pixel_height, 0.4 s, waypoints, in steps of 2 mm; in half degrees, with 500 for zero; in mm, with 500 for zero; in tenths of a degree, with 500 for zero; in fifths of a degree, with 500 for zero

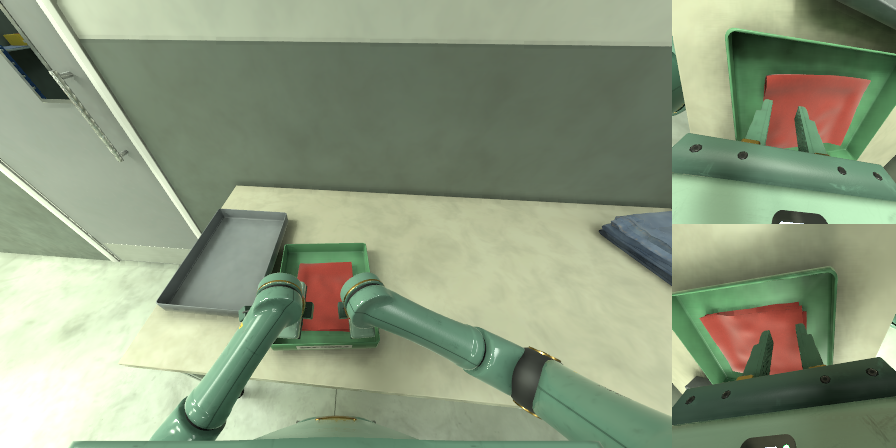R 47 565 233, -2 96 28, 8 28 -96, 31. L -92 565 231, 2 96 28, 7 -28 96, 30. Base. Head 0 46. Camera 1451, 0 72 70, 100 0 0

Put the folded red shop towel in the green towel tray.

R355309450503499500500 L297310450503501500500 E500500
